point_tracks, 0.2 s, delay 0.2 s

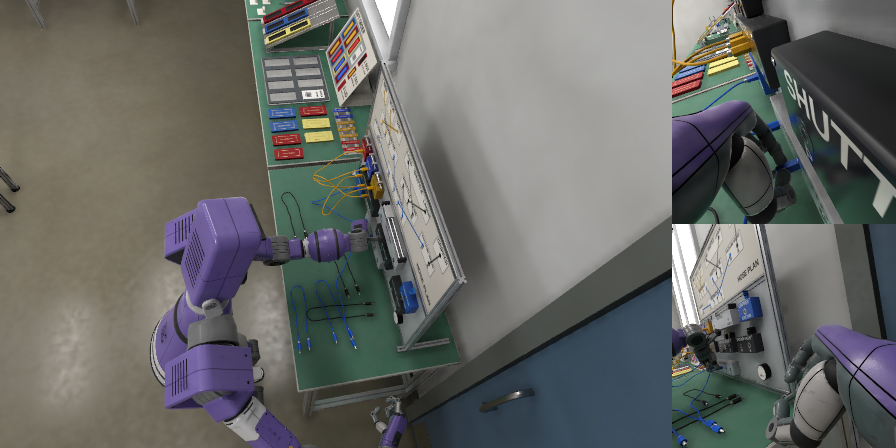R 145 562 1382, -30 -46 84, 76 -65 -8, 12, tips 18 28 106, 18 66 108, 6 43 74, -10 40 66. L 123 50 1767, 25 43 87, 14 87 -47, 0, tips 17 -36 107, 18 -56 109, 7 -45 63, -10 -43 56. Base. Camera 1576, 8 -52 -85
0: (397.1, 433.9, 1.282)
1: (377.2, 404.3, 1.383)
2: (384.9, 398.0, 1.381)
3: (0.018, 0.028, 0.106)
4: (0.018, 0.066, 0.108)
5: (0.006, 0.043, 0.074)
6: (-0.010, 0.040, 0.066)
10: (359.7, 222.6, 1.663)
11: (366.0, 237.7, 1.762)
12: (365.2, 233.3, 1.772)
13: (0.017, -0.036, 0.107)
14: (0.018, -0.056, 0.109)
15: (0.007, -0.045, 0.063)
16: (-0.010, -0.043, 0.056)
base: (0.000, 0.000, 0.000)

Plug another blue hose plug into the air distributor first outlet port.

0: (397.1, 433.9, 1.282)
1: (377.2, 404.3, 1.384)
2: (384.9, 398.1, 1.381)
5: (0.006, 0.043, 0.073)
10: (358.7, 222.5, 1.661)
11: (365.1, 237.7, 1.761)
12: (364.3, 233.3, 1.770)
13: (0.021, -0.059, 0.090)
14: (0.025, -0.033, 0.090)
15: (0.007, -0.045, 0.064)
